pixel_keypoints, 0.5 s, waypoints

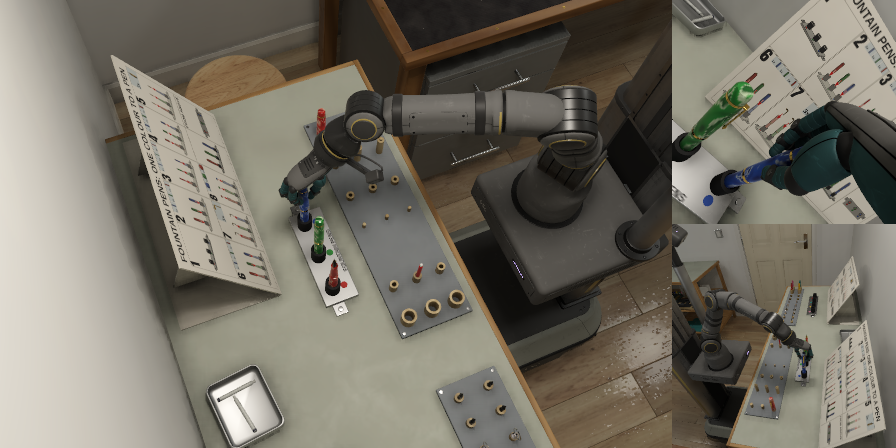R -56 -48 1308, -5 40 92, -92 33 -19, 10, tips 14 28 104, 18 49 104, 3 51 105. Base. Camera 2148, 3 -43 -90

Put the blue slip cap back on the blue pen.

R467410500477453500458463499t500496500i500504500m500504500 B500500500
